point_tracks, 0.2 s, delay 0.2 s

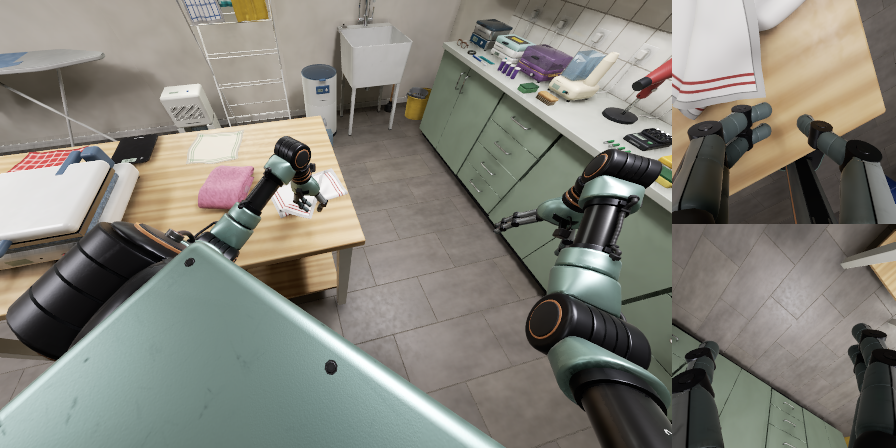R 520 40 604, 0 57 82, -85 -43 30, 126, tips 0 -75 146, 12 74 147, -12 74 147. L -78 -57 765, 13 52 85, 94 21 -28, 24, tips 0 21 145, 12 -20 147, -12 -20 146. Camera 681, 0 -57 -82
0: (565.1, 210.1, 0.506)
1: (559.1, 250.4, 0.582)
2: (498.8, 226.0, 0.627)
3: (0.000, -0.075, 0.146)
4: (0.012, 0.074, 0.147)
5: (-0.012, 0.074, 0.147)
10: (303.2, 182.8, 0.664)
11: (318.0, 207.5, 0.759)
12: (306.2, 205.0, 0.771)
13: (0.000, 0.021, 0.145)
14: (0.012, -0.020, 0.147)
15: (-0.012, -0.020, 0.146)

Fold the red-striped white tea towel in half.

0: (565.1, 210.2, 0.506)
1: (559.0, 250.5, 0.582)
2: (498.7, 226.1, 0.626)
10: (302.0, 181.6, 0.702)
11: (313.4, 206.1, 0.799)
12: (301.5, 204.2, 0.806)
13: (0.000, 0.022, 0.146)
15: (-0.012, -0.021, 0.147)
